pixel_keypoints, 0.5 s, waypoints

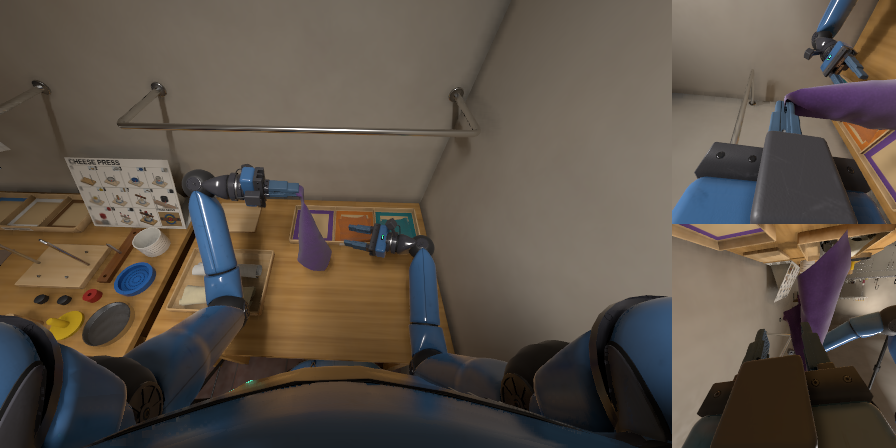R 48 38 751, -94 -15 31, -28 84 -46, 47. L -107 -88 581, 99 2 16, -14 59 79, 2. Base. Camera 832, 0 -59 -80

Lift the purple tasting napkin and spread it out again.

R548526541516503529511530512 L411440509459451493459445503 B500500500
